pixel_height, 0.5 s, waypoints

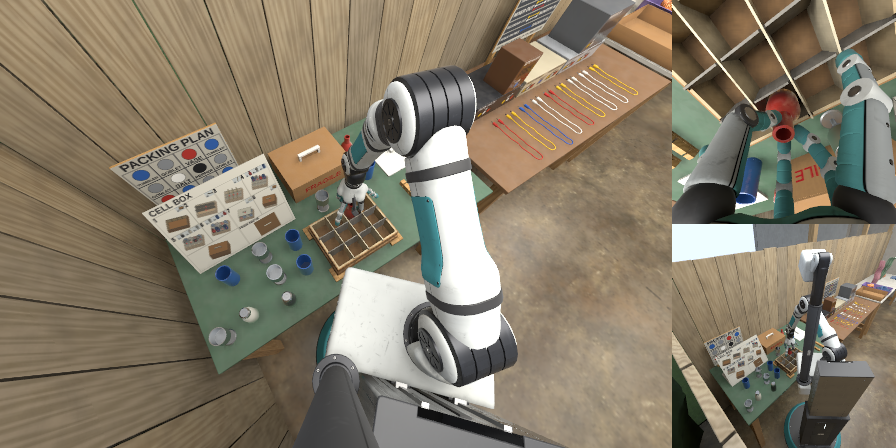R 59 850 483, 0 100 0, -62 0 79, 19, tips 0 -18 146, 89 -29 145, 10 14 147, -10 14 146, -100 -33 140. Base. Camera 965, 0 90 43, 100 0 0

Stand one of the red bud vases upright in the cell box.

R350205103500500500485t500512494i500500500m491490493r507492495l499500500
